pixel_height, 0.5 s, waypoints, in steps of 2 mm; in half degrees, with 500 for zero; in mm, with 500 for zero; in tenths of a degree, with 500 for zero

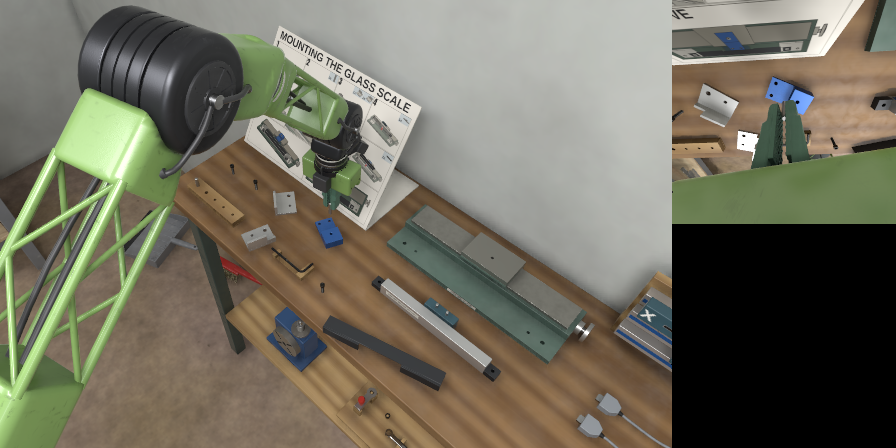R -8 897 761, -1 100 0, 84 1 -54, 7. Base. Camera 1851, 0 78 62, 100 0 0

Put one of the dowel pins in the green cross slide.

R397223475500518499493
